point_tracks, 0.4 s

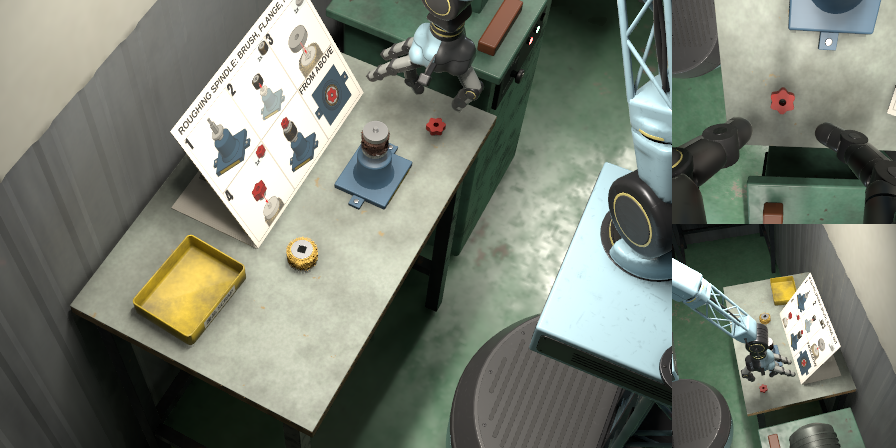R 193 -247 1965, 0 53 85, -88 -41 25, 58, tips 0 -41 175, 30 124 157, 0 40 178, -30 125 157. Camera 1656, 0 -53 -85
0: (442.8, 49.8, 1.863)
1: (456.0, 100.0, 1.955)
2: (418.8, 84.6, 1.975)
3: (0.000, -0.041, 0.175)
4: (0.030, 0.124, 0.157)
5: (0.000, 0.040, 0.178)
6: (-0.030, 0.125, 0.157)

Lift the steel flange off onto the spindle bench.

0: (424.7, 40.8, 1.798)
1: (441.0, 94.0, 1.889)
2: (399.7, 77.1, 1.911)
3: (0.000, -0.044, 0.175)
4: (0.030, 0.124, 0.158)
5: (0.000, 0.043, 0.178)
